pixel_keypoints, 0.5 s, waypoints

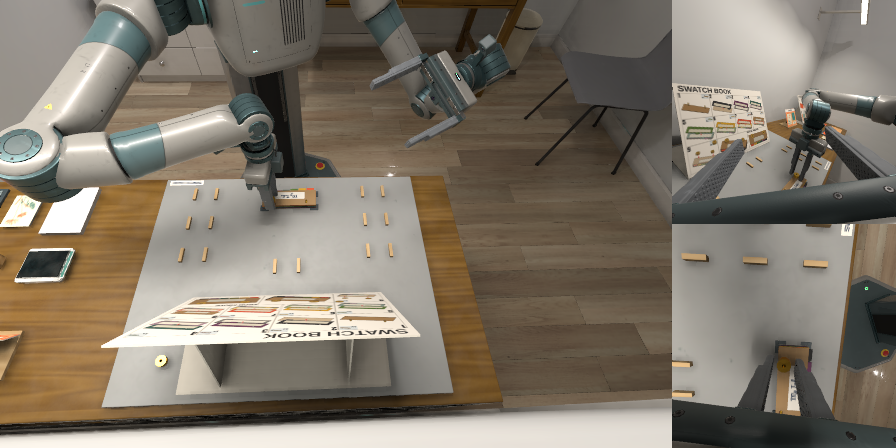R -167 -65 828, -2 52 85, 6 -85 52, 33. L 118 -225 650, -85 48 -23, -50 -86 5, 128. Base. Camera 722, 2 -52 -86

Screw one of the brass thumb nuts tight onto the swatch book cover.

R427414499433470504435452495 L602298500539287500576379500 B500500500
